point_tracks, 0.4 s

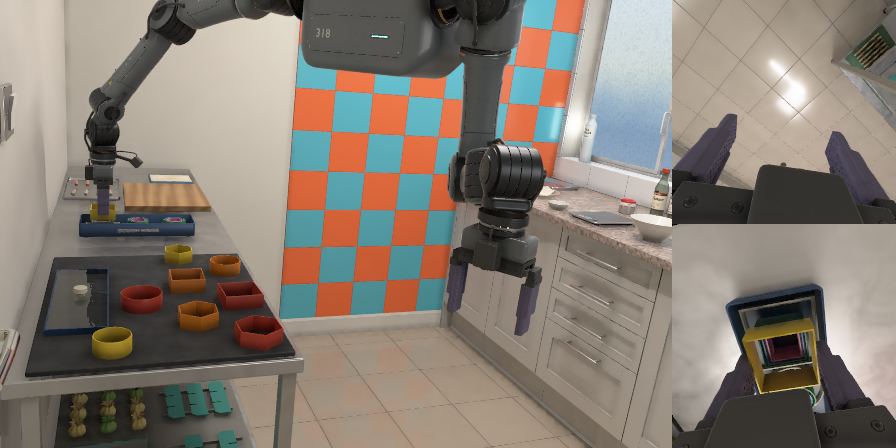R -638 -46 1694, -9 96 25, -33 -27 91, 63. L 218 129 889, -9 96 26, -79 -23 57, 94. Base. Camera 524, 9 -96 -26
0: (102.4, 163.1, 1.664)
1: (102.5, 210.1, 1.656)
2: (102.9, 202.6, 1.732)
10: (499.6, 232.8, 0.858)
11: (450.9, 300.7, 0.922)
12: (524.5, 325.1, 0.857)
base: (0.000, 0.000, 0.000)

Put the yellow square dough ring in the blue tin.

0: (102.1, 164.4, 1.664)
1: (102.1, 211.2, 1.658)
2: (102.6, 203.9, 1.731)
10: (499.5, 232.8, 0.858)
11: (450.8, 300.6, 0.922)
12: (524.3, 325.1, 0.857)
